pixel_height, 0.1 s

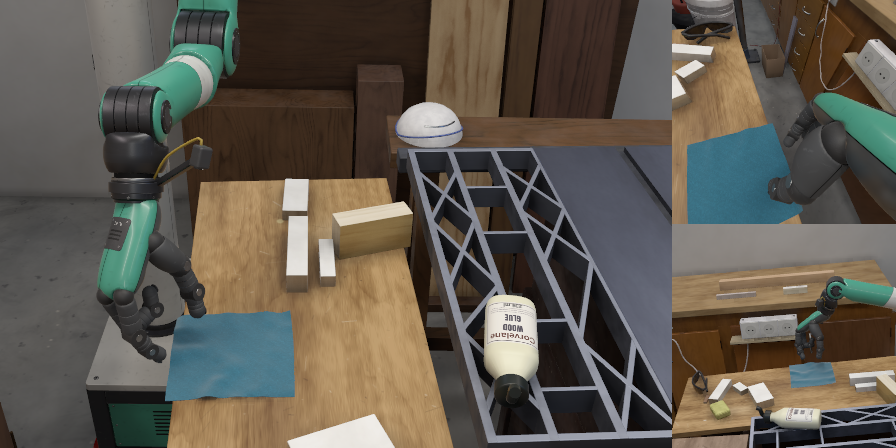R -189 674 769, 41 91 2, -54 26 -80, 34, tips 21 21 153, 21 97 155, 8 54 92. Camera 718, 1 56 83, 100 -2 0

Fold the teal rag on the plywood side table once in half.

R172328042504515492487t501512498i502487498m500500497
